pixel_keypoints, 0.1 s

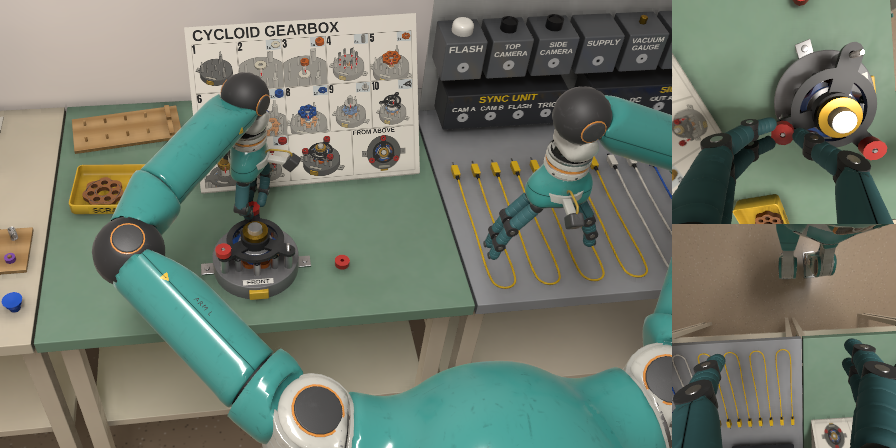R 301 26 1206, -4 69 72, -99 7 -12, 126, tips 0 -75 146, 12 74 147, -12 74 147. L -143 -33 1398, -3 67 74, -26 71 -65, 17, tips 0 18 146, 12 -16 146, -12 -16 146. Base. Camera 1081, 4 -69 -72

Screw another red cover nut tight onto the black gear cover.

R722436500 L413392499416483498415457501t500502500i500497500m500497500 B500500500
